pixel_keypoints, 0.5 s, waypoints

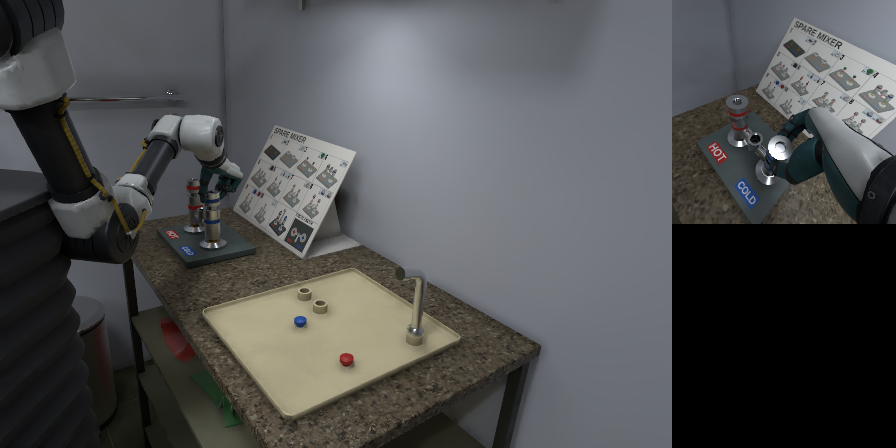R -301 -71 1140, -36 78 52, 49 -31 81, 34, tips 16 22 124, 24 71 125, 6 71 125, -10 43 56, -22 42 50. Base. Camera 512, 5 -93 -36

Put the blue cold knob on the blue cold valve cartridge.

R388391500367459497385449502t499499500i500501500m501501500r500500500l501500500
